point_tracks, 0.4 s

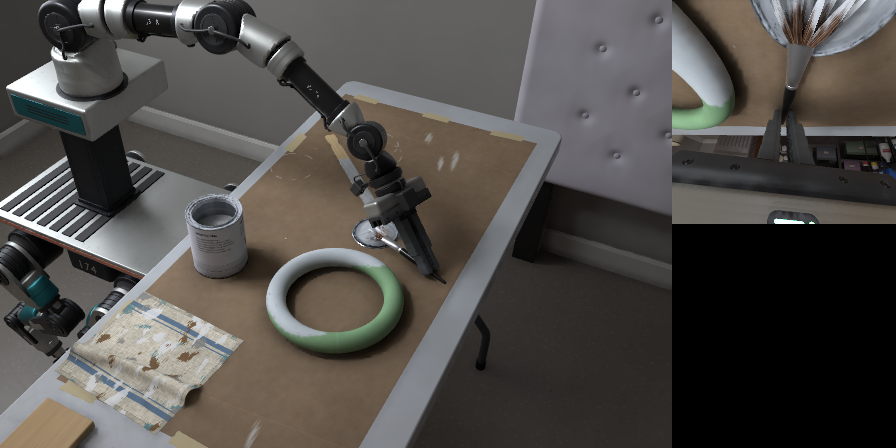R 181 82 1374, 44 89 12, 74 -44 51, 9. Camera 969, 0 -76 -65
0: (401.1, 210.5, 1.360)
1: (422.6, 268.6, 1.367)
2: (432.7, 261.5, 1.382)

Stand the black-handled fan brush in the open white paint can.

0: (398.3, 185.3, 1.333)
1: (414.3, 246.7, 1.332)
2: (422.5, 243.4, 1.341)
